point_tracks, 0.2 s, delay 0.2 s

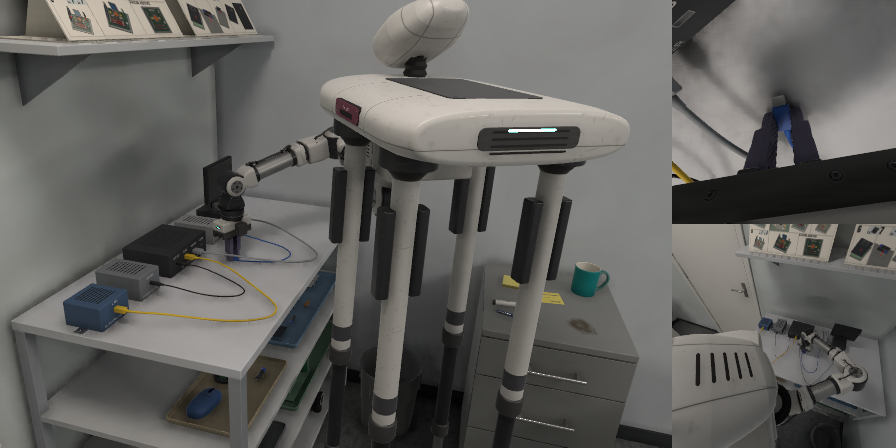R -307 94 1590, -5 93 36, 57 -27 78, 15. Base. Camera 686, 4 -93 -36
0: (231.3, 217.0, 1.546)
1: (227.9, 256.5, 1.576)
2: (236.3, 252.8, 1.603)
base: (0.000, 0.000, 0.000)

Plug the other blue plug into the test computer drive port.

0: (230.5, 213.7, 1.545)
1: (229.0, 252.6, 1.580)
2: (233.6, 250.4, 1.596)
